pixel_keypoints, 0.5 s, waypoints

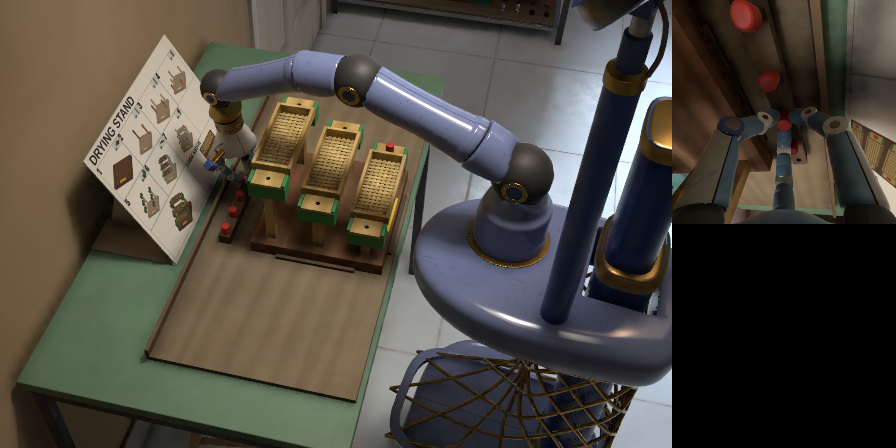R -199 -105 1951, 14 67 73, -51 -59 63, 13, tips 0 -14 147, 13 7 146, -13 8 147. Base. Camera 1420, 0 -68 -74

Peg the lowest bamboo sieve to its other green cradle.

R395353488410418491406411487t500509496i490494494m510494495 B500500500
